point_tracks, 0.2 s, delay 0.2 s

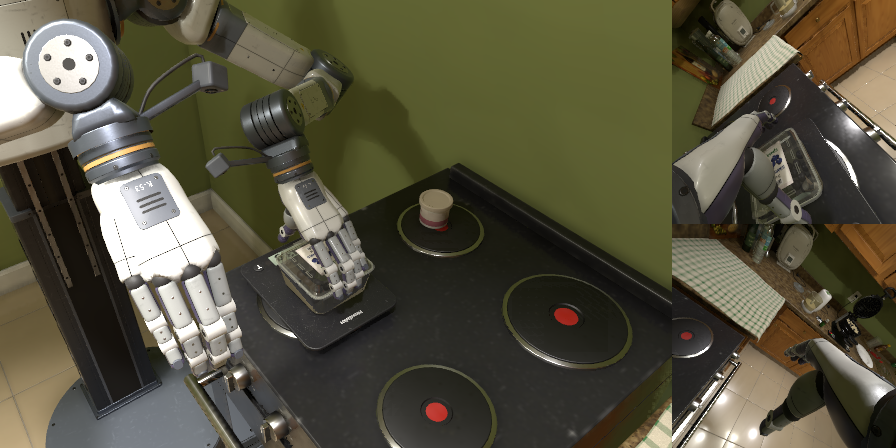R -127 77 533, 0 77 63, 60 51 -61, 96, tips 15 -12 123, 21 106 124, 4 106 125, -13 107 122, -28 104 102. L -38 63 876, 0 77 63, -60 -51 62, 96, tips 15 27 114, 21 -123 113, 4 -122 115, -13 -123 112, -28 -118 92. Camera 695, 0 -77 -63
0: (172.2, 202.3, 0.457)
1: (167.9, 271.6, 0.569)
2: (226.6, 347.7, 0.498)
3: (0.015, -0.012, 0.123)
4: (0.021, 0.106, 0.124)
5: (0.004, 0.106, 0.125)
6: (-0.013, 0.107, 0.122)
7: (-0.028, 0.104, 0.102)
10: (307.3, 201.1, 0.800)
11: (288.2, 244.7, 0.911)
12: (332.9, 287.4, 0.840)
13: (0.015, 0.027, 0.114)
14: (0.021, -0.123, 0.113)
15: (0.004, -0.122, 0.115)
16: (-0.013, -0.123, 0.112)
17: (-0.028, -0.118, 0.092)

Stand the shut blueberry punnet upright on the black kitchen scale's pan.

10: (306.7, 182.7, 0.780)
11: (287.1, 229.5, 0.891)
12: (332.9, 272.0, 0.820)
13: (0.015, 0.029, 0.114)
14: (0.021, -0.122, 0.114)
16: (-0.013, -0.123, 0.111)
17: (-0.028, -0.119, 0.090)
